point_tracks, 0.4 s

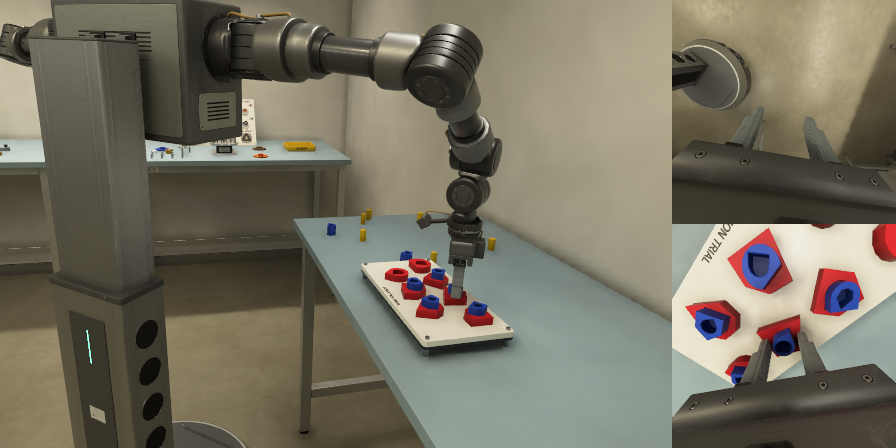R 256 135 1050, -4 95 31, 26 -29 92, 38. L -714 -187 1609, -5 95 31, -12 -31 94, 56. Base. Camera 1357, 4 -95 -31
0: (462.4, 233.4, 1.013)
1: (455.3, 292.5, 1.023)
2: (456.2, 281.4, 1.077)
10: (112.0, 128.2, 1.572)
11: (118.7, 163.1, 1.645)
12: (111.8, 167.9, 1.573)
base: (0.000, 0.000, 0.000)

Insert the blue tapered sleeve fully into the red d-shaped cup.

0: (462.5, 223.5, 1.011)
1: (455.3, 282.8, 1.021)
2: (456.3, 272.2, 1.074)
10: (112.0, 128.2, 1.572)
11: (118.7, 163.2, 1.645)
12: (111.7, 167.9, 1.573)
